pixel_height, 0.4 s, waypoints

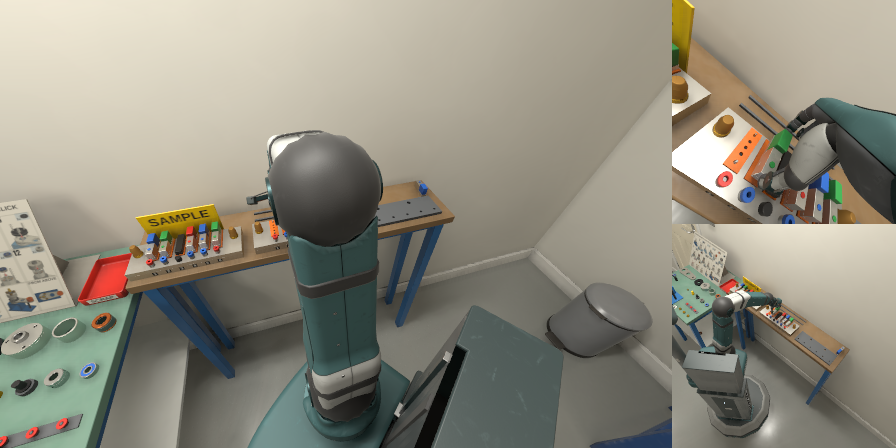R -161 519 582, -3 100 -1, -28 0 96, 44, tips 15 6 124, 15 85 125, 7 44 63. Base. Head -53 44. Camera 600, 0 69 72, 100 0 0

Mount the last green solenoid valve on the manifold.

R282214076500500500484t501521499i502479498m500500500 B500500500 E504499
